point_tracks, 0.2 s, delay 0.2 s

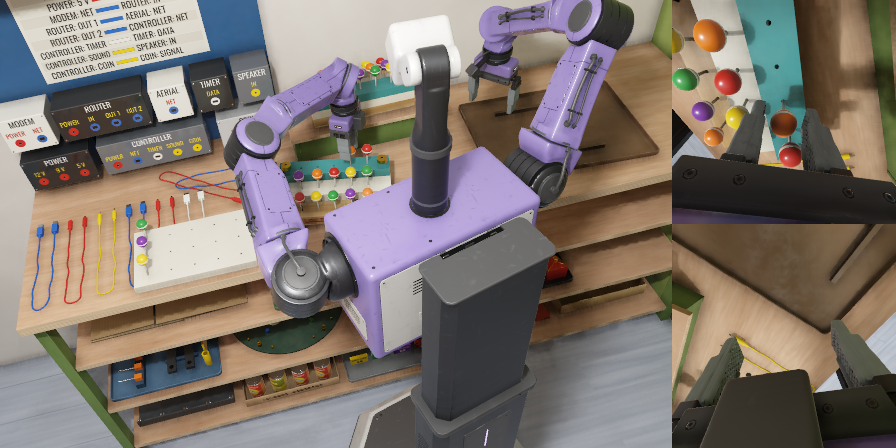R 390 -308 1595, 9 68 73, 80 39 -46, 94. L 32 -186 1586, 10 68 73, 34 -71 62, 38. Base. Camera 1159, -9 -68 -73
0: (495.5, 58.1, 1.508)
1: (470.7, 93.1, 1.621)
2: (512.1, 106.8, 1.568)
10: (343.5, 109.1, 1.499)
11: (351.5, 140.9, 1.604)
12: (343.9, 155.8, 1.568)
base: (0.000, 0.000, 0.000)

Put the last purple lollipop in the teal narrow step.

0: (495.5, 58.1, 1.507)
1: (470.6, 93.1, 1.621)
2: (512.1, 106.8, 1.568)
10: (314.3, 107.6, 1.462)
11: (324.5, 140.2, 1.567)
12: (316.0, 155.5, 1.531)
